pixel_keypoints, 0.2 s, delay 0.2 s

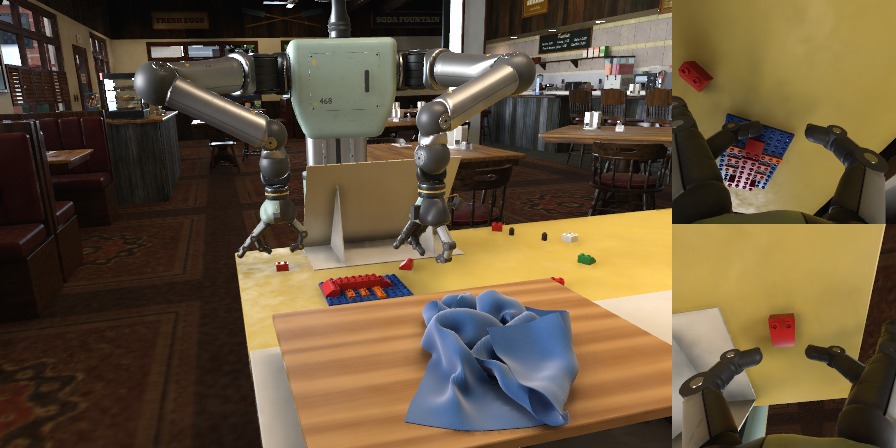R -144 75 1302, 3 96 27, -99 7 -14, 45, tips 0 -32 129, 23 102 129, 0 30 131, -23 101 131. L 215 79 1135, 4 96 27, 48 22 -85, 44, tips 0 31 129, 23 -103 129, 0 -30 131, -23 -100 131. Base. Camera 450, -3 -96 -26

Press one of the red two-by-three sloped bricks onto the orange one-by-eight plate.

R441475500458540500430543500t500500500i500500500m500501500r500503498 L630467496641549497615538494t500500500i500501500m500500500r500497497 B500500500
